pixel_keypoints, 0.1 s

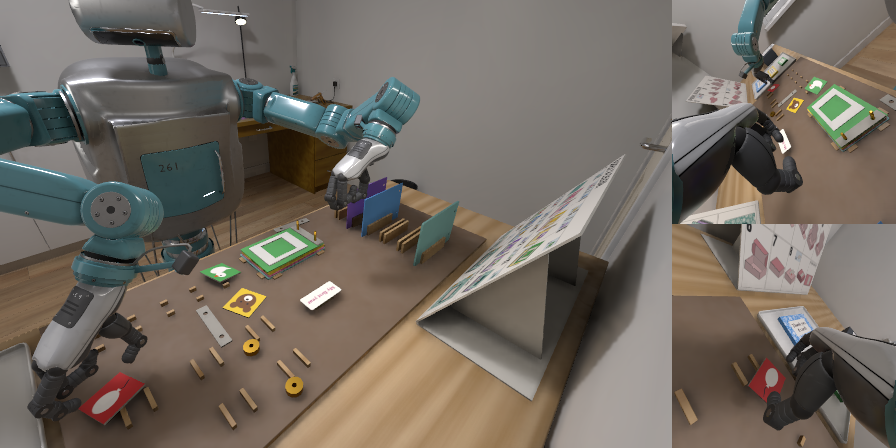R -295 203 388, -4 86 51, -41 46 -79, 35, tips 15 12 111, 15 81 112, 6 44 74. L 24 -33 618, -4 86 51, 68 -35 64, 16, tips 17 -25 106, 17 -69 107, 6 -44 74. Base. Camera 1230, 4 -86 -52

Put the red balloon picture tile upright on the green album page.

R233645512293712514248773506t500501500i500500500m500500500 L514388500515471497506477503t500500500i500500500m500500500 B500500500
